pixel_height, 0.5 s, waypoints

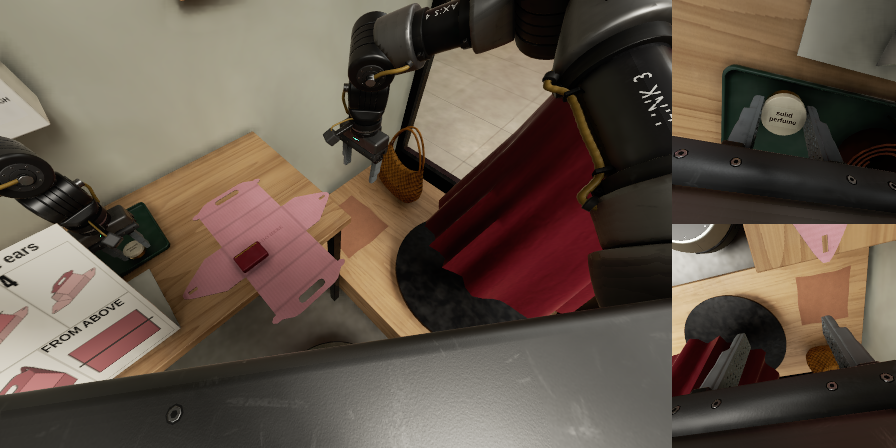R 62 470 472, 0 100 0, -69 0 72, 80. L -511 569 289, 0 100 0, -73 1 -68, 44. Base. Camera 604, 0 84 54, 100 0 0

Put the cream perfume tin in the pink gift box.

R359167134 L163227068500500500492 B500500500
